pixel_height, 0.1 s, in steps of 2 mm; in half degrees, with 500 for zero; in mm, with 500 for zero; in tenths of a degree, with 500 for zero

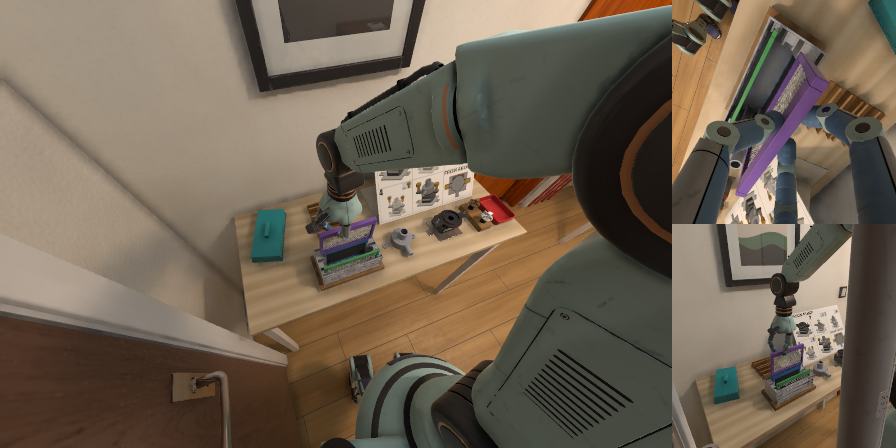R 7 489 313, -3 100 1, -34 -2 94, 20, tips 0 -9 147, 18 13 147, -18 14 147. Base. Camera 1523, 0 83 56, 100 0 0

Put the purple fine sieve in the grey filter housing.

R340238509499500500485t500516491i497488497m503489497 B500500500
